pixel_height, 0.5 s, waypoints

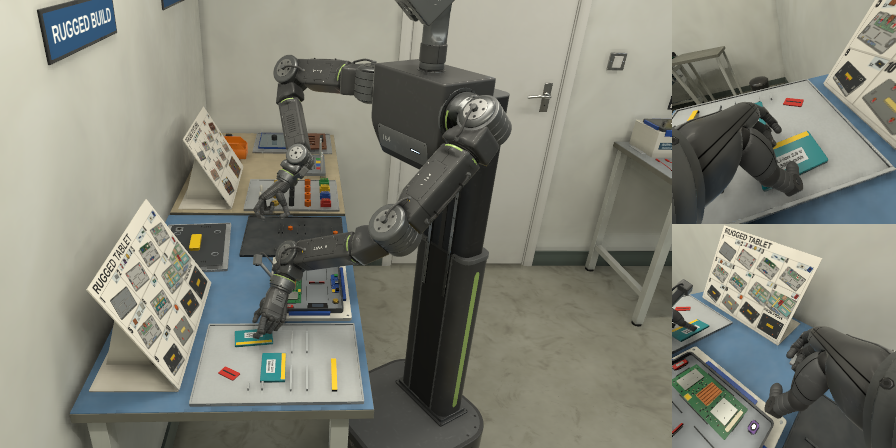R -159 714 1401, 11 89 -44, -97 -1 -26, 26, tips 14 13 91, 13 66 92, 6 37 63, -8 34 55, -18 33 50. L -173 843 1066, -53 85 -7, -14 0 99, 29, tips 13 -11 92, 13 -69 94, 5 -37 62, -8 -34 55, -18 -33 50. Base. Camera 875, 1 46 89, 100 -3 0

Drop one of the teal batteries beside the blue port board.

R272219162500500500501t500500500i500500500m500500500r500500500l500500499 L253334017500498500513t500509507i500492506m500500500r500500500l501499500 B500500500
